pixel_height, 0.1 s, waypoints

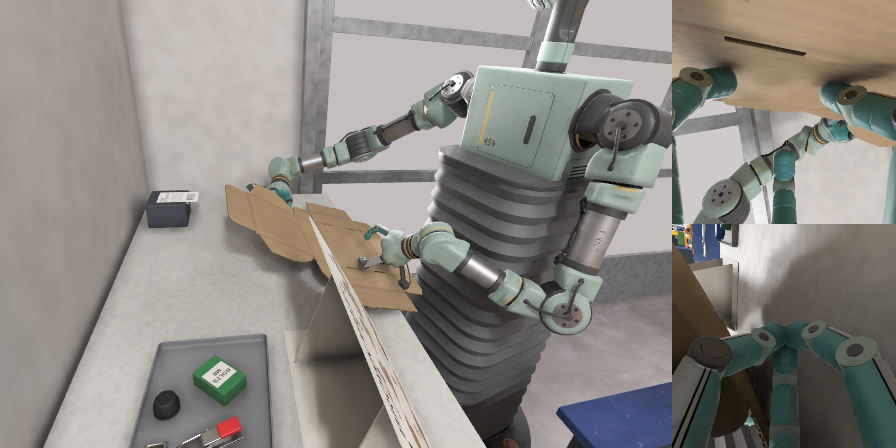R -144 500 1002, 3 36 -93, 30 89 35, 0, tips 0 -6 147, 7 4 147, -6 4 147. L 136 514 875, -51 54 67, -64 27 -72, 66, tips 0 36 145, 41 -20 147, -36 -21 147. Base. Camera 549, 4 44 90, 100 -8 0

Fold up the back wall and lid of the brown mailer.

R281213071495465545545t500531477i464479464m536479463 L369255028506488481505t500509502i498500500m500500500 B500500500
